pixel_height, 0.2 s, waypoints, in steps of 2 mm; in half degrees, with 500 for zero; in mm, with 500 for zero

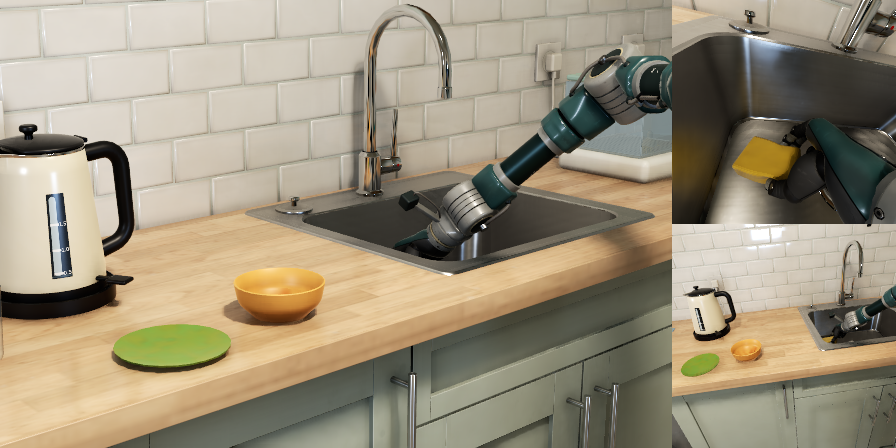R 97 616 1862, -38 91 -15, -35 1 94, 46, tips 18 15 125, 21 76 126, 2 76 124, -10 41 66, -22 39 60. Camera 1397, 0 25 97, 100 0 0

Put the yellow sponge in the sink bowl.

R392298387500500500485t500506500i500496500m500498500r500500500l500500500
